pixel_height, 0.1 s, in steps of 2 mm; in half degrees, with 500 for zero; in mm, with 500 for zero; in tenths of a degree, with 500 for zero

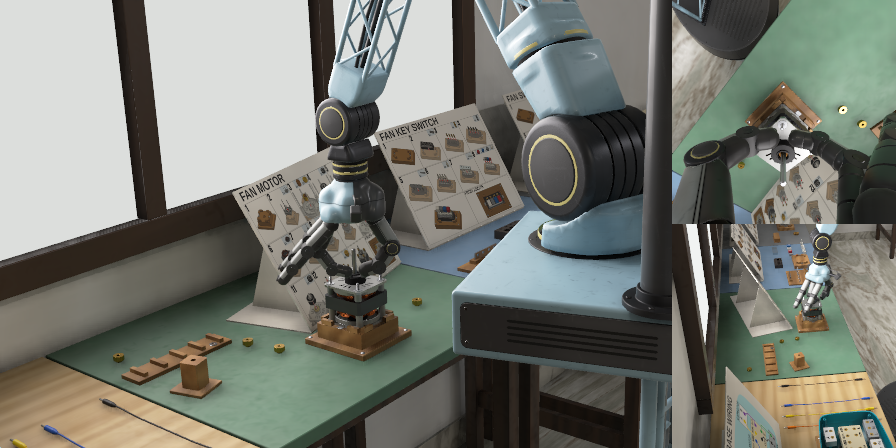R 2 582 1637, 0 100 0, -100 0 0, 10, tips 0 -18 158, 30 125 157, 0 16 160, -30 125 157. Base. Camera 1524, -2 29 96, 100 6 0

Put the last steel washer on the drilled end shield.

R352269476500500500500t500500500i500500500m500500500r500500500 B500500500
